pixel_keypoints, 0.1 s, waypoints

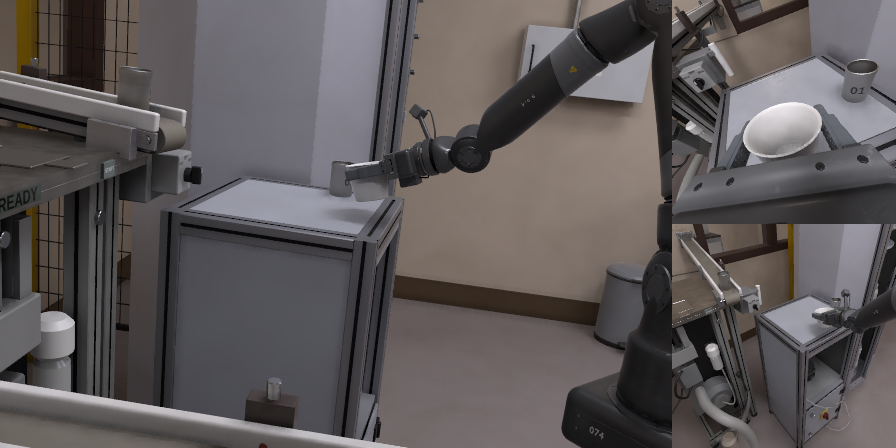R 49 -102 1401, -89 16 43, 40 -19 90, 83. Camera 1288, 10 -96 -24

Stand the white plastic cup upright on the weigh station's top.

R555404502489426507510416502
